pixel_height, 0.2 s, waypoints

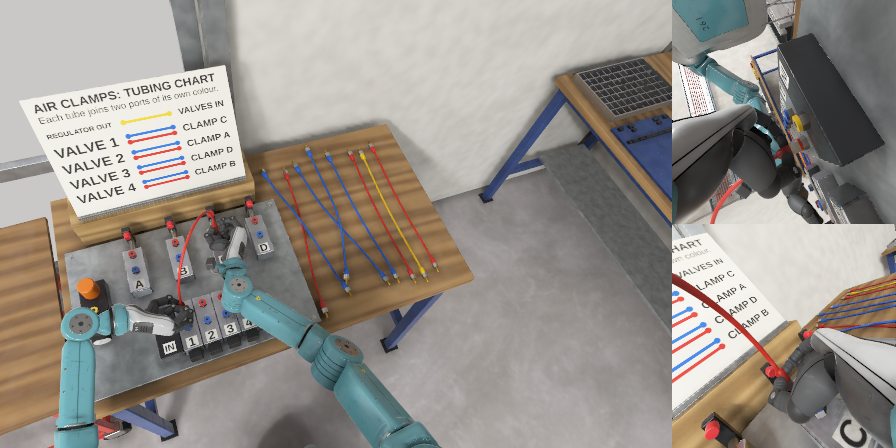R -192 1049 579, -75 29 59, 62 -1 79, 2, tips 19 35 106, 18 58 108, 6 45 62. L -228 1043 368, 45 43 78, -86 0 50, 1, tips 20 -36 106, 21 -58 109, 6 -45 63. Base. Camera 1125, 11 86 50, 99 -12 0

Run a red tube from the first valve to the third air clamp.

R212225073499500499501t500499500i500502500m500500501 L184301078500500500501t499502500i498499499m500500500 B500501500
